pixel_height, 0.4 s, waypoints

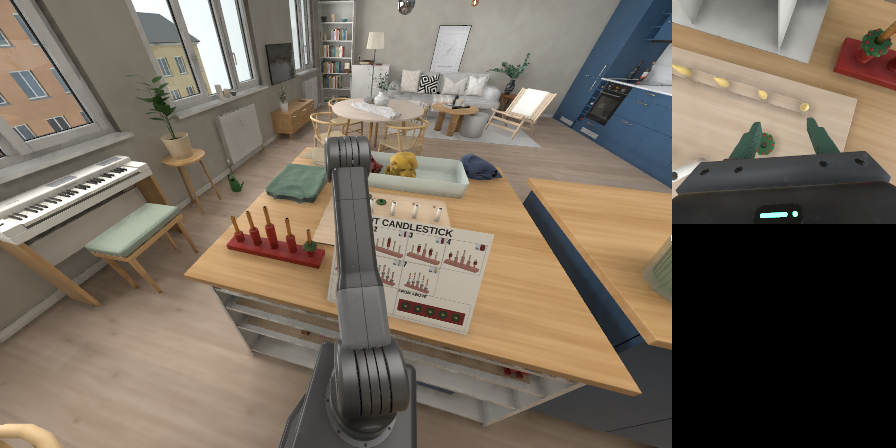R 68 533 743, 6 91 -42, -99 0 -14, 64. Base. Head 15 40. Camera 666, 0 65 76, 100 0 0

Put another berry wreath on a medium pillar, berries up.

R357202129499551500500 B500500500 E499500
